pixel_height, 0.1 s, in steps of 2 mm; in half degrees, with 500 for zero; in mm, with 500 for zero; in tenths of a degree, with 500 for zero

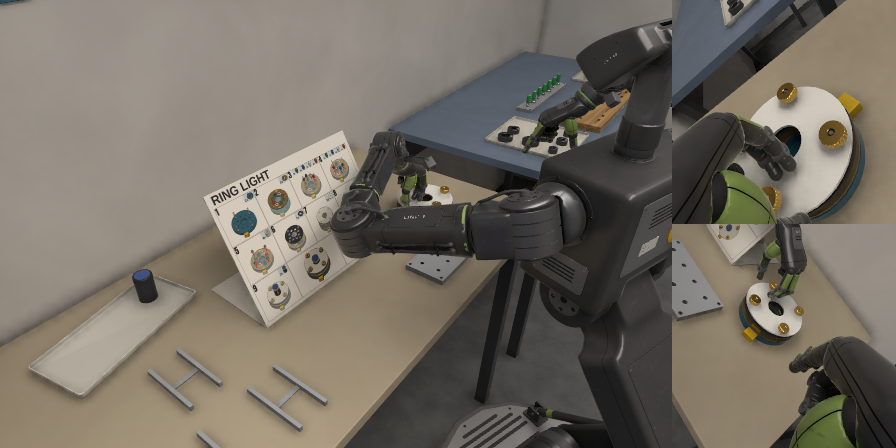R 526 574 1179, -1 100 -1, -98 -1 21, 72, tips 15 -12 123, 15 105 124, 7 44 75, -10 40 67, -21 39 59. L 188 710 1177, 0 100 0, -61 0 -79, 36, tips 15 -21 125, 23 -72 125, 6 -72 125, -10 -40 66, -21 -39 60. Base. Camera 1614, -1 55 83, 100 2 0

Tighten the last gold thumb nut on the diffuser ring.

R549150520500500500501t501500500i500500501m500500500r500500500l500500500 L411199452500493500500t500500500i500500500m501500500r500500500l500499500 B500500500
